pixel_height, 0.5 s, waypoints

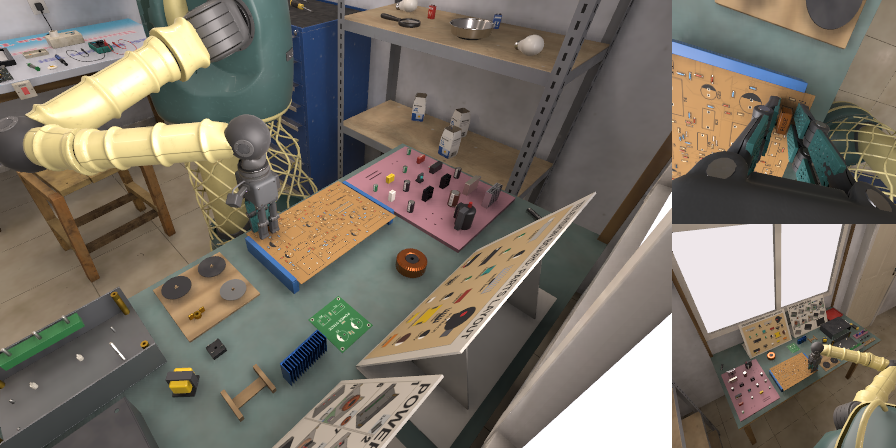R -172 578 625, 0 100 0, -69 0 73, 21. Base. Camera 629, 0 68 74, 100 0 0

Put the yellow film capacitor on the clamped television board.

R263221061 B500500500
